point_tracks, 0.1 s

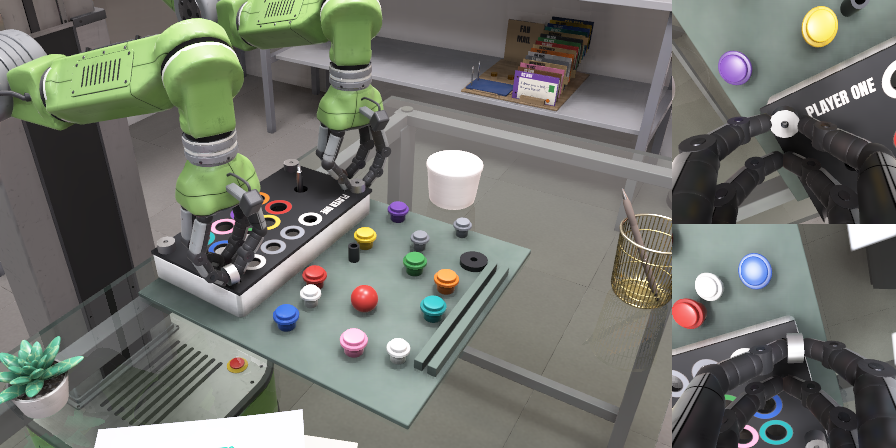R -134 48 802, 3 84 54, -77 36 -52, 7, tips 18 -2 143, 18 20 145, -18 5 146, -18 -7 146. L 23 -74 988, 2 84 55, -89 26 -37, 19, tips 18 18 145, 18 -17 146, -18 -6 146, -18 5 146. Base. Camera 551, -2 -84 -55
0: (214.8, 176.8, 0.737)
1: (236.7, 257.1, 0.809)
2: (218.4, 265.6, 0.795)
3: (0.018, -0.002, 0.143)
4: (0.018, 0.020, 0.145)
5: (-0.018, 0.005, 0.146)
6: (-0.018, -0.007, 0.146)
10: (349.7, 101.8, 0.923)
11: (339.0, 178.2, 0.981)
12: (361.3, 172.2, 0.996)
13: (0.018, 0.018, 0.145)
14: (0.018, -0.017, 0.146)
15: (-0.018, -0.006, 0.146)
16: (-0.018, 0.005, 0.146)
base: (0.000, 0.000, 0.000)

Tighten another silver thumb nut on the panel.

0: (215.5, 181.5, 0.740)
1: (236.9, 260.3, 0.814)
2: (217.2, 269.4, 0.799)
3: (0.018, -0.005, 0.143)
5: (-0.018, 0.006, 0.145)
6: (-0.018, -0.008, 0.145)
10: (350.1, 102.5, 0.922)
11: (338.9, 179.0, 0.980)
12: (361.9, 172.8, 0.996)
13: (0.018, 0.019, 0.145)
14: (0.018, -0.018, 0.146)
15: (-0.018, -0.007, 0.146)
16: (-0.018, 0.006, 0.146)
